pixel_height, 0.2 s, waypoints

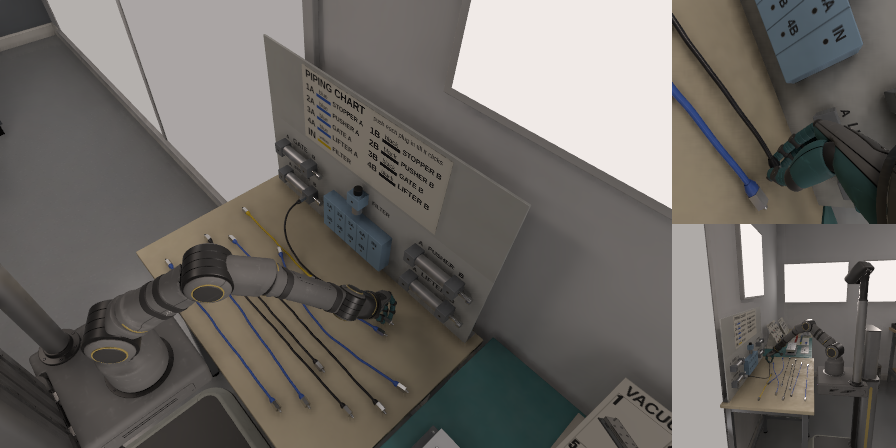R 129 1031 585, 26 96 -14, 58 -4 82, 8, tips 13 28 105, 18 48 106, 3 49 106. Base. Camera 1058, 0 75 66, 100 -1 0

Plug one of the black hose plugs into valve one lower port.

R381310046500500500492t502521492i499487495m500493497 B500500500
